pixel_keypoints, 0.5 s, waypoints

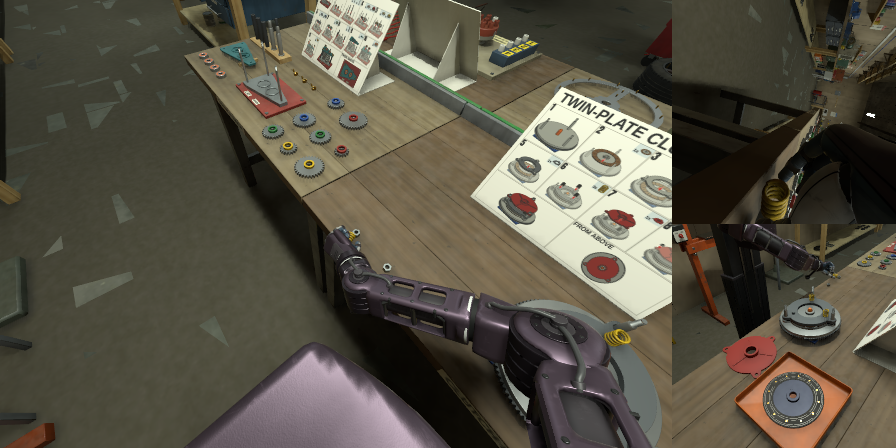R 29 39 663, 41 -28 87, -87 -40 28, 22, tips 13 15 104, 13 63 105, 5 36 62, -8 34 56, -18 33 50. Base. Head 50 55. Camera 1430, 0 -57 -82

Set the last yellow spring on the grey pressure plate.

R490551500517526503506519498t500509500i500489500m500500501r499500500l501500500 B500500500
